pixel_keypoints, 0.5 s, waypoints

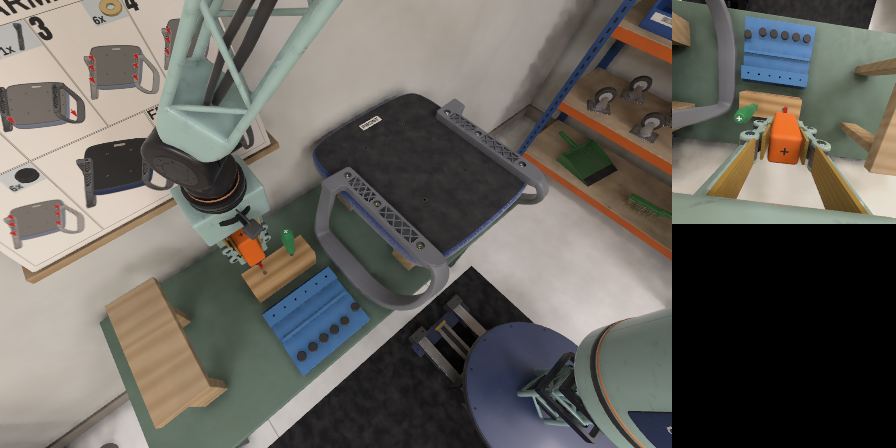R -190 52 683, -5 44 90, -79 54 -31, 41. Base. Camera 841, -1 -50 -87

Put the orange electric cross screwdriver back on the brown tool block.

R407514564425539550410553560 B500500500
